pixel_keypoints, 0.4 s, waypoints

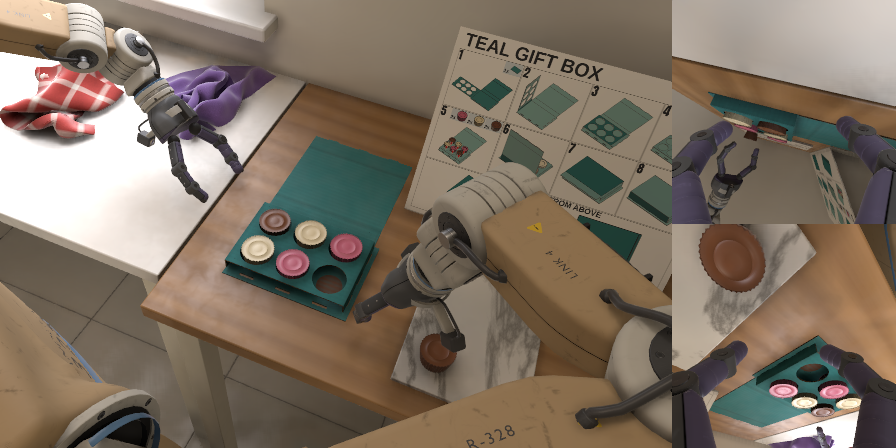R 78 109 751, -18 39 90, -92 25 -29, 64, tips 0 -41 146, 0 40 146. L -191 -73 924, 58 79 20, 35 -46 81, 93, tips 0 55 146, 0 -55 147. Base. Camera 710, 6 -65 -76

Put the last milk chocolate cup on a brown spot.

R646634457637652464577684461t500499500i500501500 L336342500401411502363454498t500501500i500500500 B500500500
